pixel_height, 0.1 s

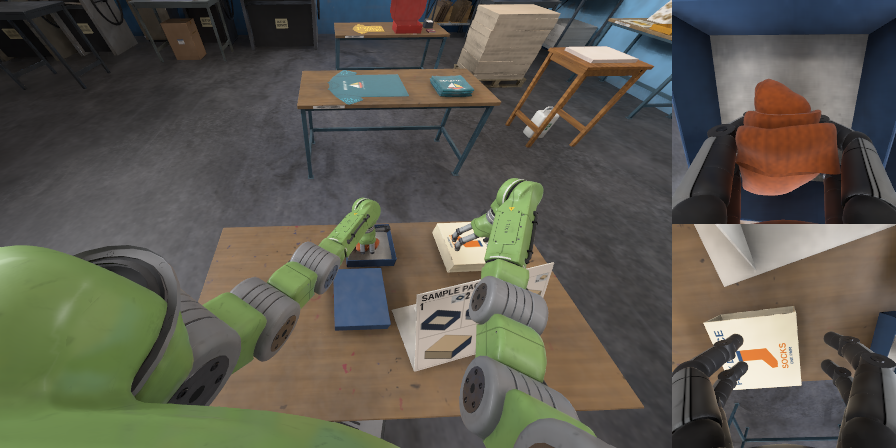R 471 658 420, 3 100 6, -100 3 5, 90, tips 18 -53 147, 18 53 147, -18 53 147, -18 -53 147. L 128 814 510, 11 99 7, 2 7 -100, 24, tips 18 24 146, 18 -16 147, -18 -19 147, -18 18 147. Base. Camera 838, 0 79 61, 100 0 0

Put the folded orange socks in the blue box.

R471243180500500500501t500500500i500500500m500500500r500500500 L365245024500500500498t500499500i500501499m500503499r500498500 B500500500
